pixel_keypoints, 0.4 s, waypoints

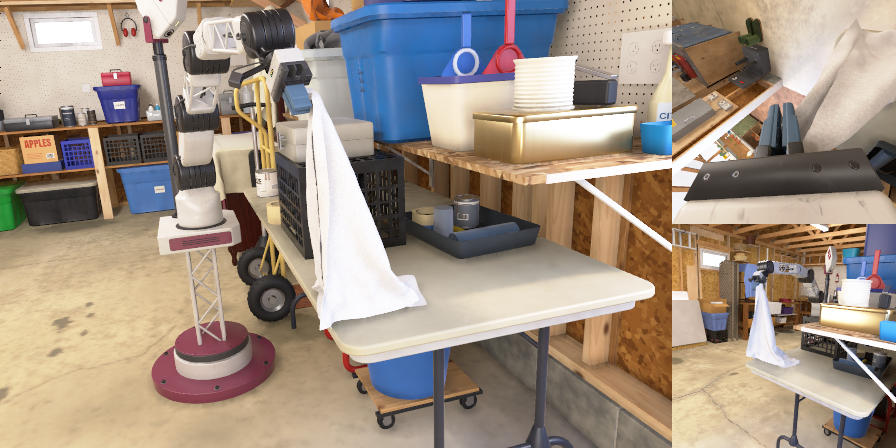R -70 -230 1030, 38 87 -33, -30 45 84, 3. Camera 1270, -6 -96 -27

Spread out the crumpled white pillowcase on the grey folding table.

R426230497447297503443305496
